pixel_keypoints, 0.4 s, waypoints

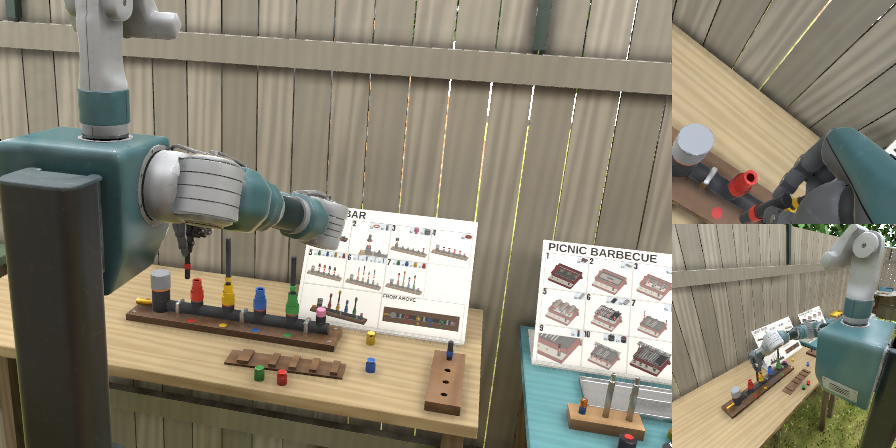R -336 56 1526, -4 94 33, 23 -31 92, 0, tips 17 36 124, 16 57 125, 7 45 63, -10 43 56, -22 42 51. Base. Camera 745, 5 -95 -30

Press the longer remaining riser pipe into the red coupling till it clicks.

R357454534356530533360525533t503530486i506471485m500499501r500500500l501499501 B500500500
